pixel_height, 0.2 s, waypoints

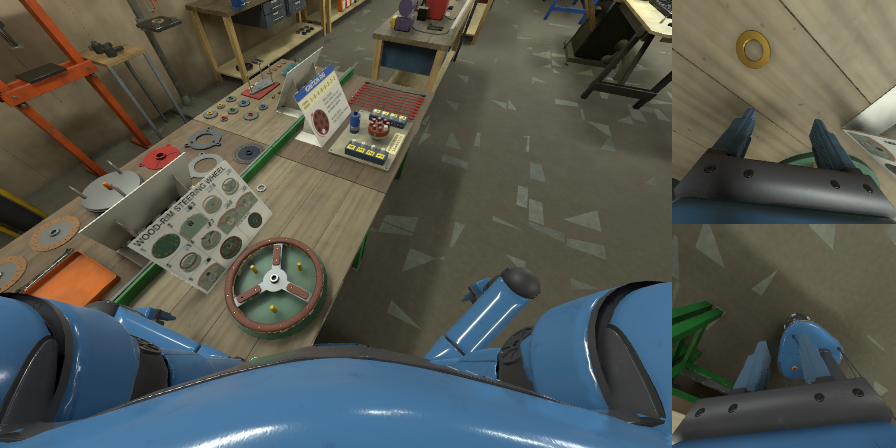R 437 747 179, 0 100 0, 35 0 -94, 40. L -515 745 100, 1 100 1, -8 -1 100, 74. Base. Camera 848, 0 83 55, 100 0 0

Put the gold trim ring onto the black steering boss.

R471305101 L145347100499492501500 B500500500
